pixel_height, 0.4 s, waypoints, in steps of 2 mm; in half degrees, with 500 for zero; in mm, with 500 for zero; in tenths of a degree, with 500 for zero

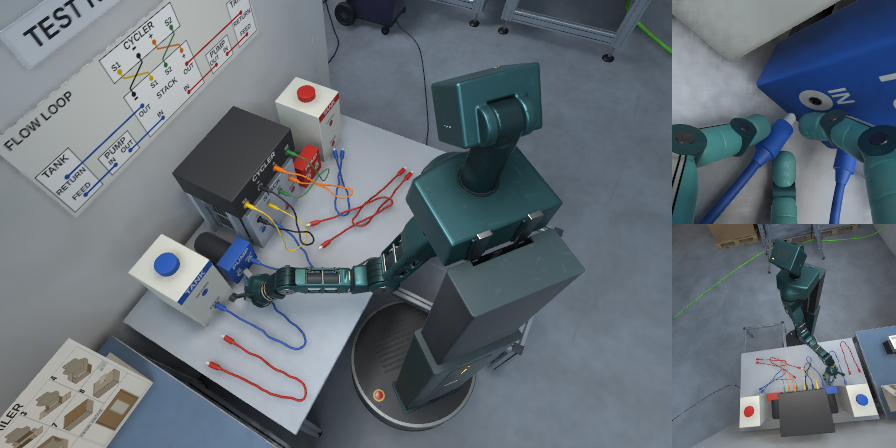R -358 1214 512, -54 60 59, 44 -40 81, 25, tips 0 -20 152, 18 11 152, -18 10 152. Base. Camera 2055, -6 86 50, 100 6 0

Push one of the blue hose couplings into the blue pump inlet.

R250278418500500500492t500503501i497498500m502498500 B500500500
